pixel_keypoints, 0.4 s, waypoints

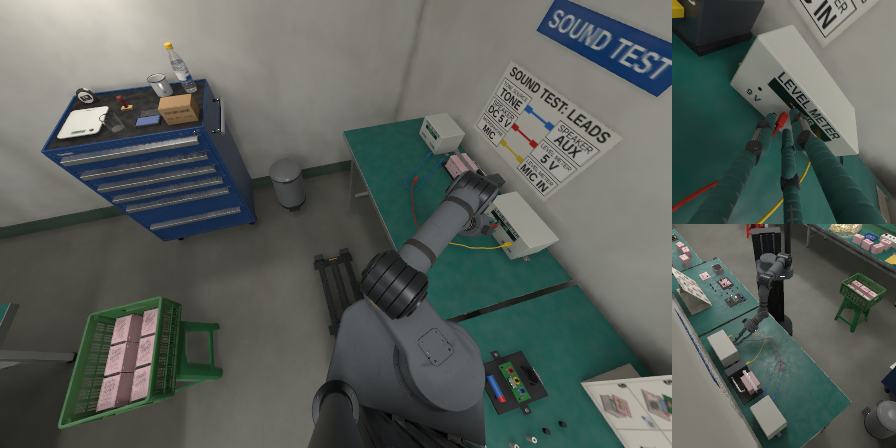R 627 7 918, 84 7 55, 48 -57 -67, 27. Base. Camera 849, 0 -53 -85

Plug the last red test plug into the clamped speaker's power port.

R639497496648507501660494493 B500500499
